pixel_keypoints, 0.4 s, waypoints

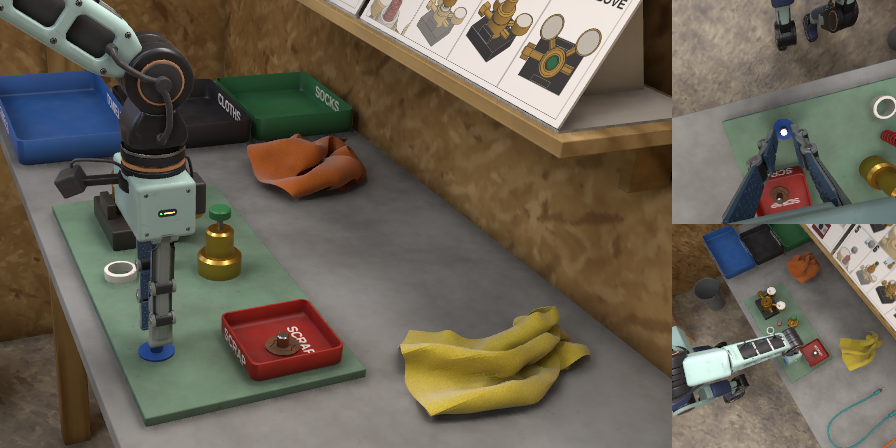R -197 104 1006, -8 89 45, -44 -43 79, 25. Camera 609, 7 -89 -44

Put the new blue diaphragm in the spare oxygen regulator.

R320512507327673507315642507
